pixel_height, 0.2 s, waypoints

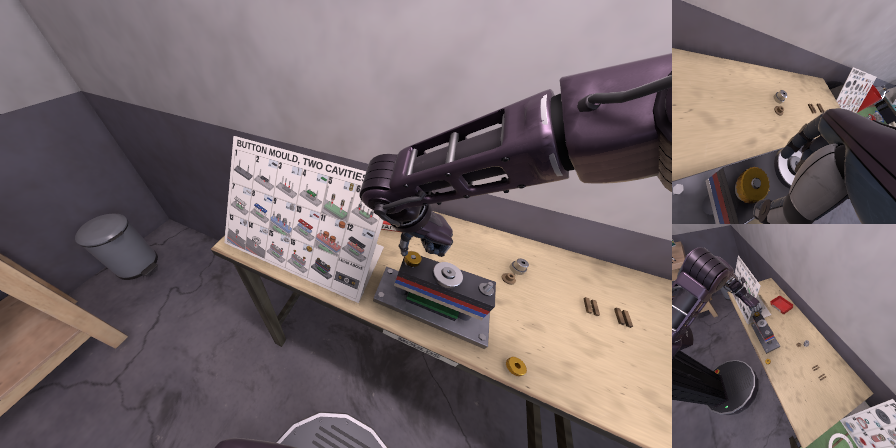R 161 377 295, 0 100 0, 98 0 18, 30, tips 12 10 104, 12 68 105, 5 36 62, -9 34 55, -18 33 50. Base. Camera 559, 0 72 69, 100 0 0

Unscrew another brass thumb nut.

R415248179500506500501t500500500i500500500m500500500r500500500l500500500 B500500500
